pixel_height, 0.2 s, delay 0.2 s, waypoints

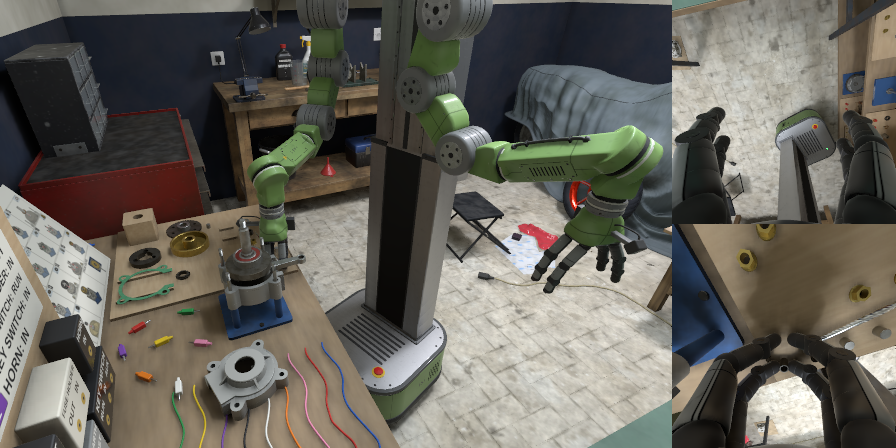R -159 619 817, 0 100 0, -6 0 100, 6, tips 18 -10 147, 18 12 147, -18 12 147, -18 -12 147. L 471 489 594, 0 100 0, -98 0 -20, 126, tips 18 74 147, 18 -74 147, -18 -74 147, -18 74 147. Base. Camera 645, 0 52 85, 100 1 0

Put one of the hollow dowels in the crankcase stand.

R276261027500502500494t500504500i500496500m500496499r500503499 L576275157501500500500 B501500500
